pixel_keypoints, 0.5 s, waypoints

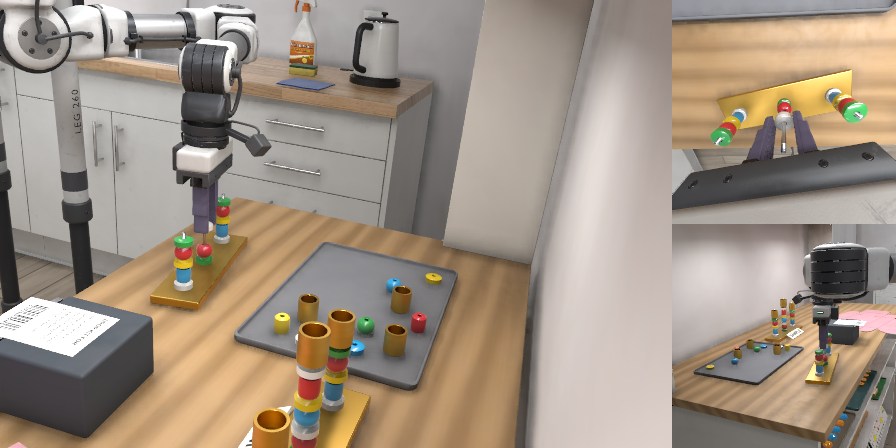R -196 -5 908, -9 92 38, -14 37 -92, 25. Base. Camera 436, 9 -92 -37

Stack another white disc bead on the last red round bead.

R369401510373507507364522512 B500500500
